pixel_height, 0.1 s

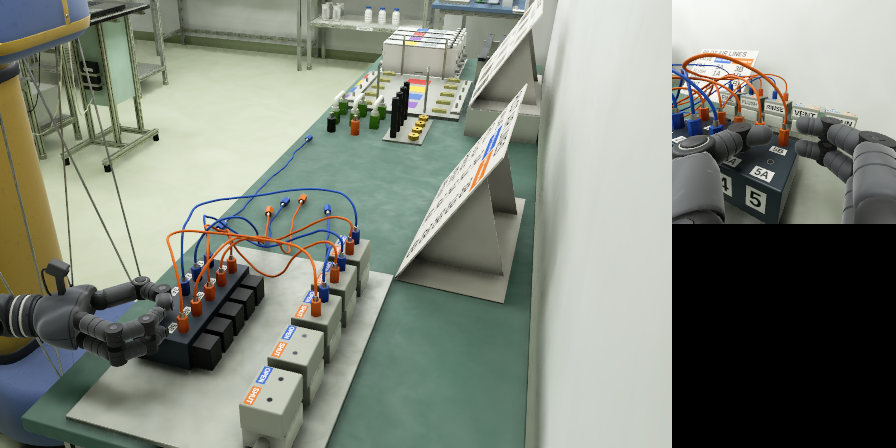R -226 535 680, 100 0 5, 5 -5 -100, 26, tips 0 -24 158, 15 23 159, -15 25 160. Camera 622, 1 49 87, 100 -2 0

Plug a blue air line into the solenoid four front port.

R141302104499500501499t500500500i500500500m500498500
